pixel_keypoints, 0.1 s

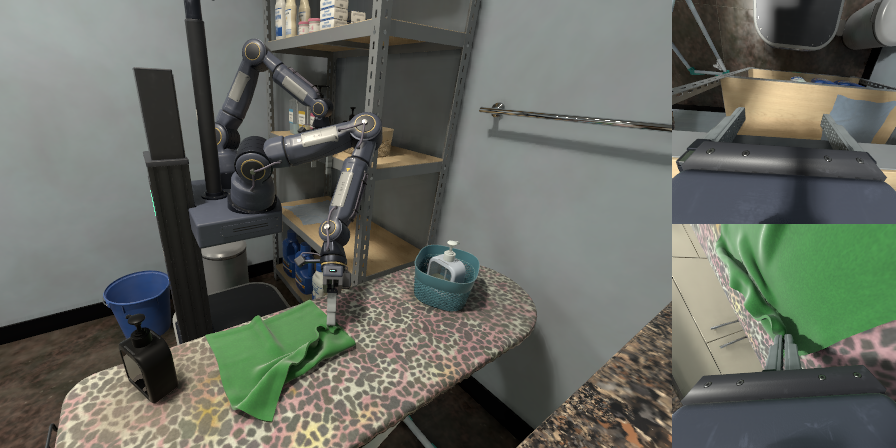R -11 230 751, -4 92 -38, -2 38 93, 3. L -61 -225 1252, -5 91 41, -52 -37 77, 110. Camera 1197, 4 -91 -41

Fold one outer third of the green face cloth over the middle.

R497568502495641508495641499 L485369503476409502492420503
